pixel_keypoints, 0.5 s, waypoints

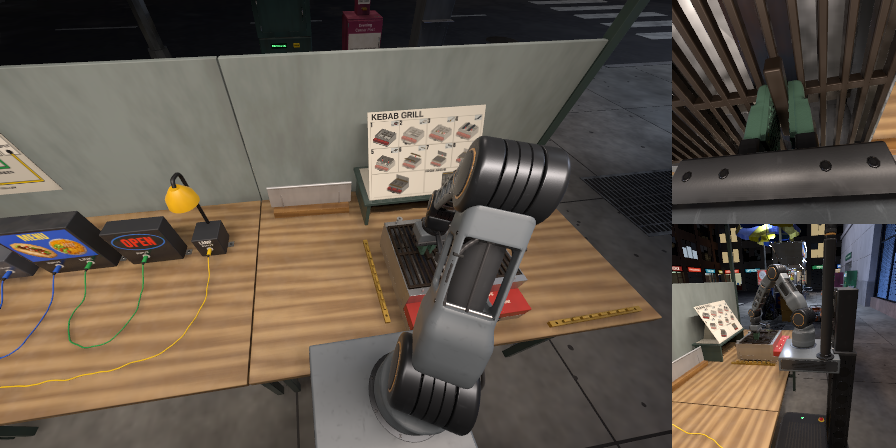R 278 74 785, 0 64 77, -99 11 -9, 12. Base. Head -8 50. Camera 802, 0 -64 -77

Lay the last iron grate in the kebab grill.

R598499504590534503583535504
